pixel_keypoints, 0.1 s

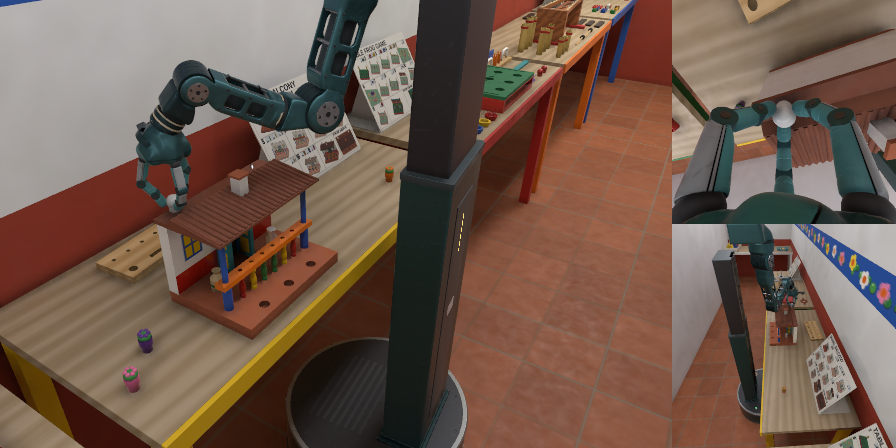R -324 -49 1095, 0 85 53, 99 -9 14, 22, tips 0 -19 152, 17 10 152, -17 10 152. Base. Camera 774, 0 -85 -53

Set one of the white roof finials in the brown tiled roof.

R328381501331464503344463499t500510496i486492493m514493493 B500500500
